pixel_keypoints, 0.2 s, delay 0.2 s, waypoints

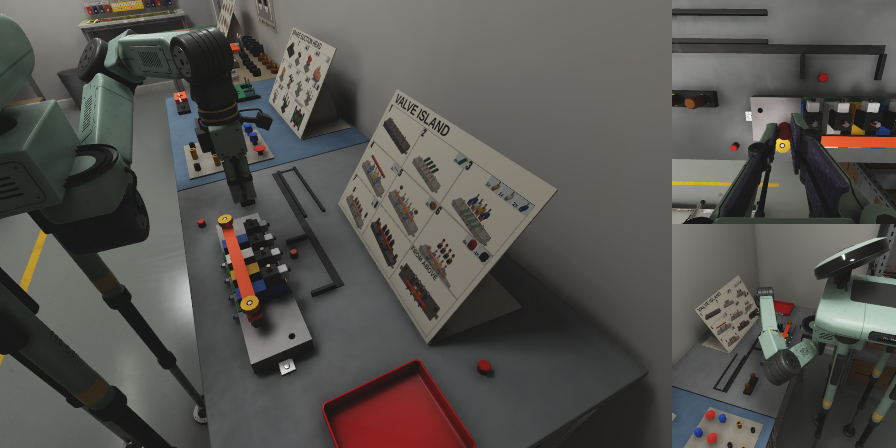R -187 -69 675, 6 76 65, 41 58 -71, 16. Base. Camera 517, -6 -77 -64

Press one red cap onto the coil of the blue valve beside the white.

R388392457403471457407483461 B500500500
